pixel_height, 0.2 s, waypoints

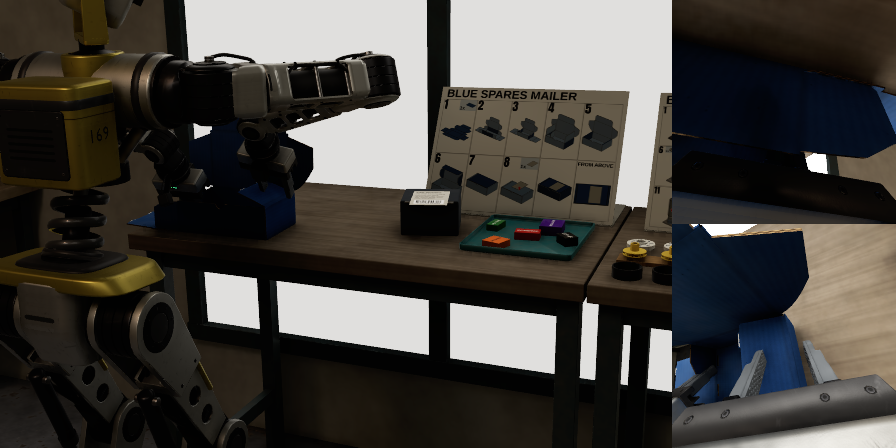R -140 444 1903, 12 79 61, 90 17 -40, 52. L -326 516 1998, 24 83 51, -91 0 42, 2. Base. Camera 541, -1 27 96, 100 3 0

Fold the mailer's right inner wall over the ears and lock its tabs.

R278197073498501492499 L197214019499500501498 B500500500
